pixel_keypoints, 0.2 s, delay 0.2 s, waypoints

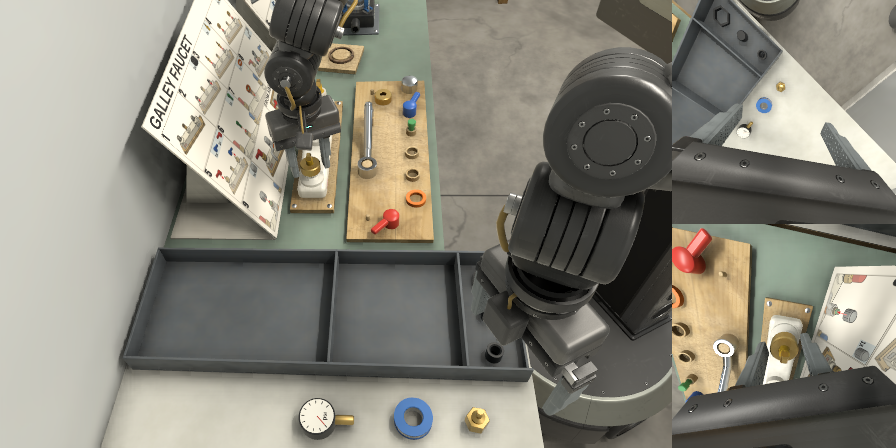R -45 -104 958, 8 62 78, -94 31 -15, 46. L 182 127 551, 7 62 78, 42 69 -58, 110. Camera 761, -7 -62 -78

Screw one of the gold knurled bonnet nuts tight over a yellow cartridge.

R465330500489402499457417500 L706593500722771500641613500
